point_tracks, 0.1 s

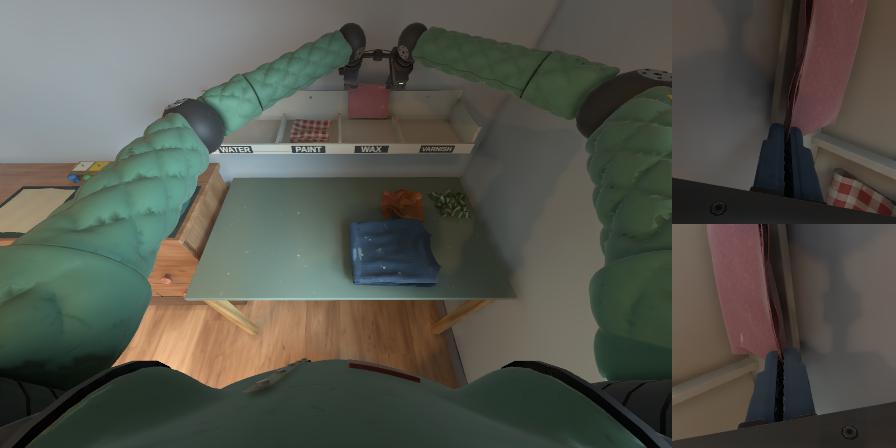R 204 -536 860, -10 -4 99, -10 -99 -5, 3. L 65 -538 860, 11 -5 99, -9 99 6, 3. Base. Head 0 52. Camera 1620, 0 -61 -79
0: (400.4, 62.1, 0.740)
1: (388.3, 86.3, 0.860)
2: (387.8, 80.1, 0.859)
10: (350.9, 62.1, 0.741)
11: (351.7, 86.0, 0.861)
12: (352.3, 79.8, 0.860)
base: (0.000, 0.000, 0.000)
head: (0.000, 0.906)

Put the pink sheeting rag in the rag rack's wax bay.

0: (399.7, 66.2, 0.748)
1: (388.0, 89.2, 0.868)
2: (387.5, 83.0, 0.866)
10: (351.1, 66.3, 0.748)
11: (351.9, 88.8, 0.868)
12: (352.4, 83.5, 0.867)
